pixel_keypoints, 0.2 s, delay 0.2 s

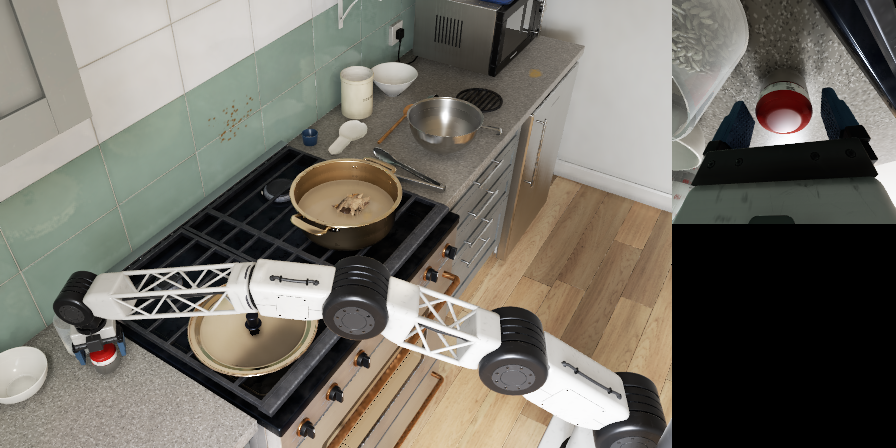R -564 308 1562, 2 76 65, 96 -20 20, 83. Camera 1285, -2 -76 -65

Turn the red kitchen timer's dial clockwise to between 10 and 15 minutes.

R254637498242695498291679499
